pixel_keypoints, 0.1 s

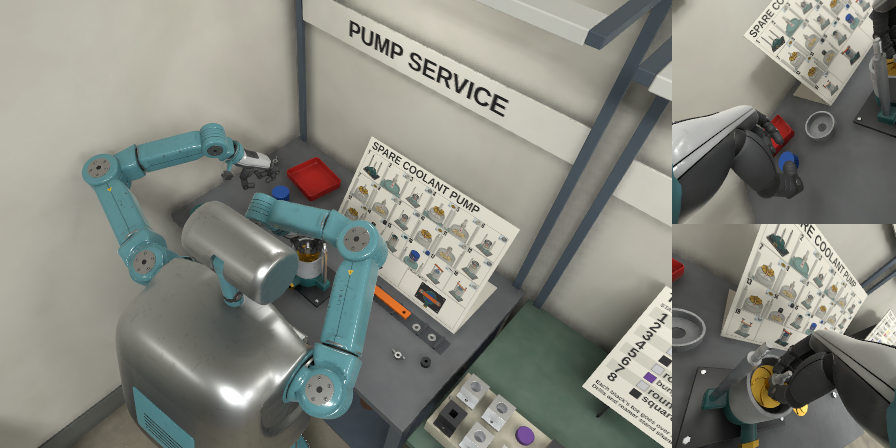R -76 65 1400, 0 63 78, 98 -14 11, 15, tips 15 30 124, 24 60 126, 6 59 125. L -219 -112 1494, -2 65 76, -89 34 -32, 18, tips 17 -24 107, 17 -70 108, 6 -44 74. Base. Camera 1240, 3 -65 -76

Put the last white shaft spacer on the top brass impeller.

R469492499464536499479532500t500500500i500502500m500502500 L420394500419443501429439499t500500501i500500500m500500500 B500500500
